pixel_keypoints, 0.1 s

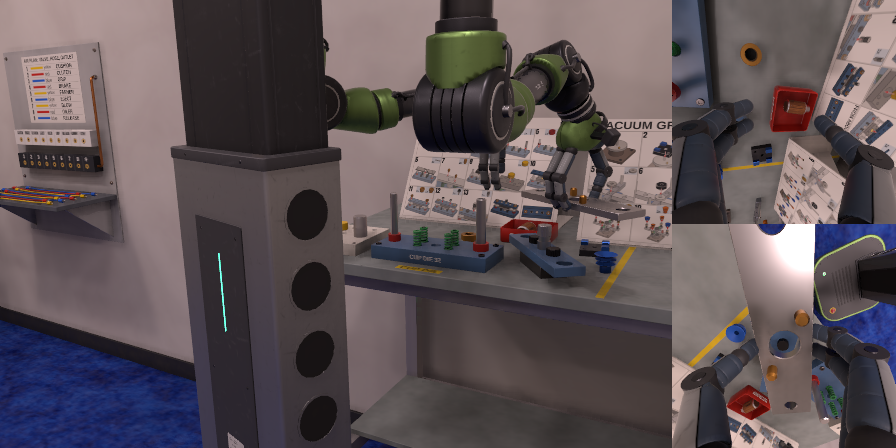R 425 -44 1092, 3 97 23, -93 11 -35, 51, tips 0 -34 145, 12 34 147, -12 34 147. L 359 -109 1389, 19 87 45, 43 -48 76, 66, tips 0 42 145, 12 -41 146, -12 -41 147. Base. Camera 387, -5 -97 -23

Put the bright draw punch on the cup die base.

R743356499752456497726460502t500540484i500465487m500465488 L630347506636421497626435487t500500500i500500500m500499500 B500500500
